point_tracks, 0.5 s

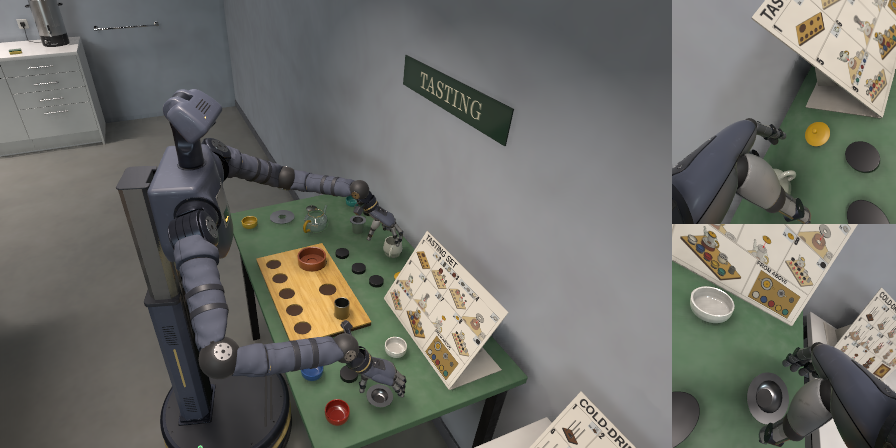R 125 461 1322, 0 83 56, 99 -7 10, 86, tips 15 -4 124, 21 97 126, 4 97 125, -12 98 122, -28 98 106. L 181 61 1779, -1 83 56, -97 -15 20, 95, tips 15 8 124, 24 -102 126, 6 -102 125, -10 -40 66, -21 -39 59. Base. Camera 1186, 0 -83 -56
0: (381.3, 357.9, 1.254)
1: (360.6, 388.1, 1.317)
2: (397.5, 384.1, 1.327)
3: (0.015, -0.004, 0.124)
4: (0.021, 0.097, 0.126)
5: (0.004, 0.097, 0.125)
6: (-0.012, 0.098, 0.122)
7: (-0.028, 0.098, 0.106)
10: (384.7, 212.4, 1.712)
11: (367.7, 236.6, 1.791)
12: (397.7, 241.3, 1.767)
13: (0.015, 0.008, 0.124)
14: (0.024, -0.102, 0.126)
15: (0.006, -0.102, 0.125)
16: (-0.010, -0.040, 0.066)
17: (-0.021, -0.039, 0.059)
base: (0.000, 0.000, 0.000)

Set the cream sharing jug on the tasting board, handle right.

0: (381.4, 357.9, 1.254)
1: (360.6, 388.1, 1.317)
2: (397.5, 384.1, 1.327)
4: (0.021, 0.097, 0.125)
5: (0.004, 0.098, 0.125)
6: (-0.012, 0.097, 0.122)
10: (394.9, 205.0, 1.793)
11: (378.4, 228.9, 1.870)
12: (407.3, 232.3, 1.851)
13: (0.015, 0.008, 0.125)
14: (0.024, -0.101, 0.125)
17: (-0.022, -0.039, 0.059)
